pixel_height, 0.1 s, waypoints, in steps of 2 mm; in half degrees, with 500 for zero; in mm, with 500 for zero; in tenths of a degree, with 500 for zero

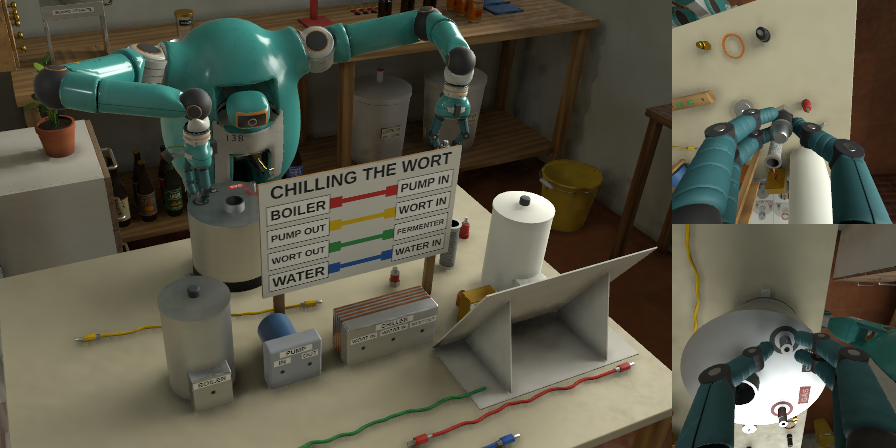R -304 879 1469, -5 100 8, -48 -9 87, 22, tips 0 -20 146, 12 19 147, -12 19 146. L 311 857 1683, -6 100 -8, 99 7 15, 11, tips 0 15 145, 12 -15 147, -12 -12 146. Base. Camera 1877, 1 55 84, 100 -2 0

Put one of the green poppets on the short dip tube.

R220178514500500499499t500500500i500499500m500499500 L445147510500500500489t500488495i500512495m500506498 B500500500
